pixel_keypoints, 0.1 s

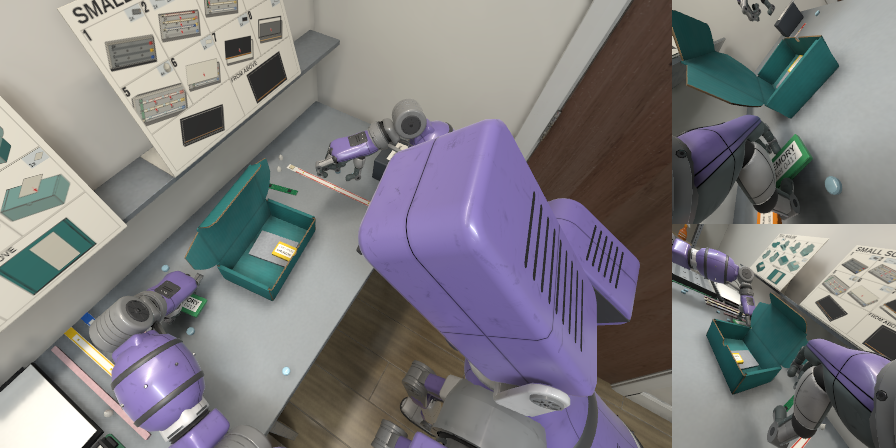R -2 -110 845, -34 57 75, -92 -5 -38, 30, tips 16 16 107, 16 77 107, 6 43 74, -10 40 66. L -343 178 784, -26 44 86, -41 75 -51, 24, tips 16 -20 107, 16 -74 107, 6 -44 63, -10 -42 56. Base. Camera 1620, 0 -56 -83

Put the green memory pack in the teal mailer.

R516377500t500501500m500500500r500500500 L340592482343624489351607479t501491498i501508498r500500500
